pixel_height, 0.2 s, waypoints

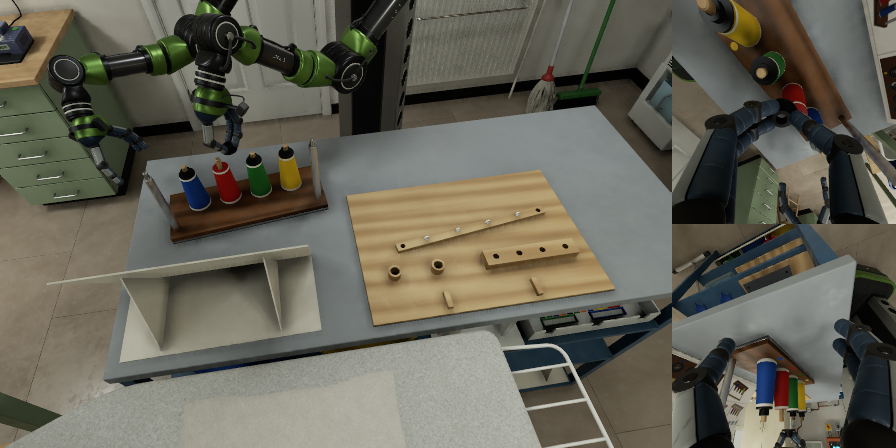R -569 719 759, 42 91 -6, 13 1 99, 110, tips 0 -65 146, 12 62 147, -12 63 147. L -274 616 702, 2 100 0, -46 1 -89, 13, tips 0 15 145, 12 -14 146, -12 -17 146. Base. Camera 813, -3 80 60, 100 4 0

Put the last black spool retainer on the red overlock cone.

R128161095500500500501t500500500i500500500m500500500 L216148191499500500487t500495498i500503499m500505499 B500500500
